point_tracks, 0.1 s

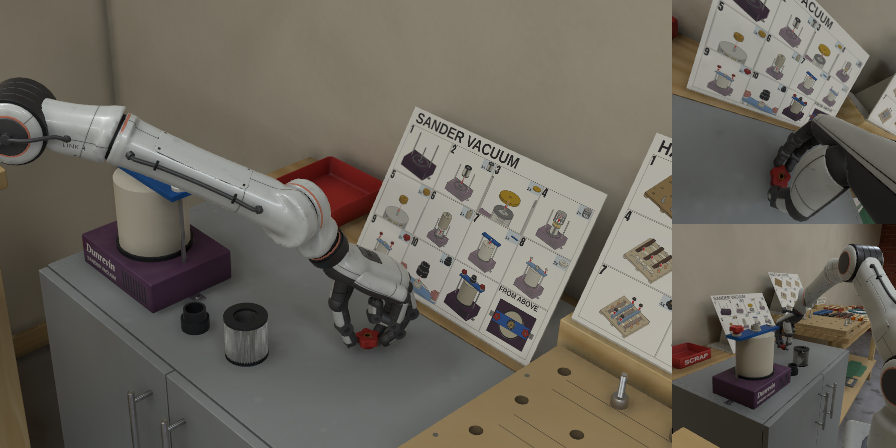R 54 177 1816, -3 86 51, 96 -13 26, 33, tips 21 35 176, 34 88 178, 8 90 177, -15 60 82, -31 59 74. Base. Camera 1114, 1 -86 -51
0: (371.8, 270.1, 1.755)
1: (353.1, 334.5, 1.809)
2: (384.0, 329.5, 1.823)
3: (0.021, 0.035, 0.176)
4: (0.034, 0.088, 0.178)
5: (0.008, 0.090, 0.177)
6: (-0.015, 0.060, 0.082)
7: (-0.031, 0.059, 0.074)
base: (0.000, 0.000, 0.000)

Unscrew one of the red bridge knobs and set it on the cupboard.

0: (371.6, 273.8, 1.759)
1: (357.8, 337.4, 1.815)
2: (379.9, 333.7, 1.825)
3: (0.022, 0.041, 0.175)
4: (0.033, 0.084, 0.177)
5: (0.008, 0.088, 0.177)
7: (-0.030, 0.059, 0.074)
